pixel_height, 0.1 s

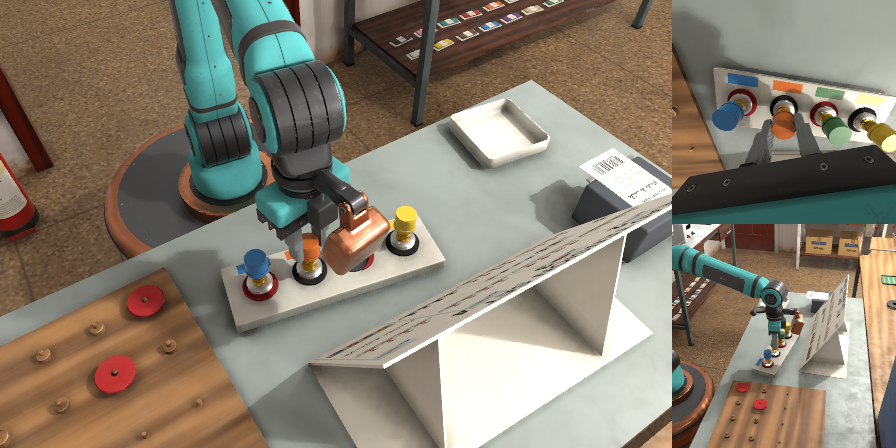R -42 579 456, 0 100 0, 74 0 67, 29. Camera 664, -1 76 65, 100 1 0

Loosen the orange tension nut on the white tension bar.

R307243085500421500472
